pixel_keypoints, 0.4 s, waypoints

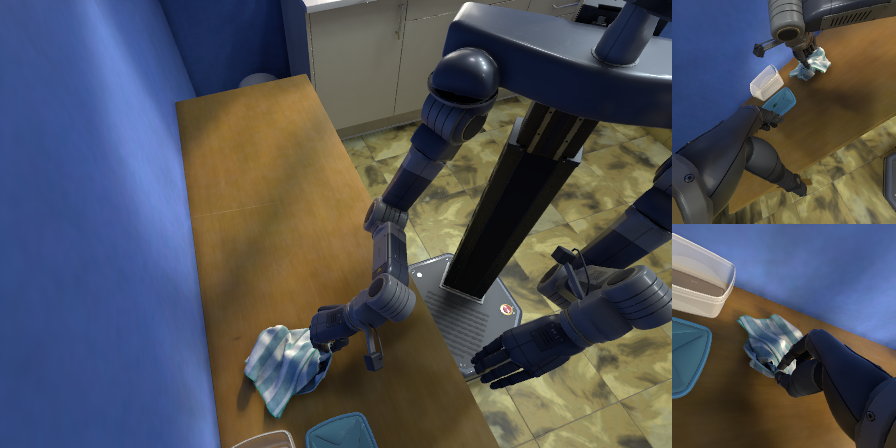R -14 272 798, 2 65 76, -100 -3 5, 0, tips 15 40 123, 18 54 124, 6 45 63, -10 43 56, -22 42 51. L 311 236 662, 3 58 81, 96 -24 14, 96, tips 15 12 123, 21 -106 124, 4 -106 125, -13 -107 122, -28 -104 102. Camera 906, -3 -58 -81

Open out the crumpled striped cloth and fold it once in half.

R509594326510647344499649338t503524489i503478489m500500500r500500500l501499500 L696658500
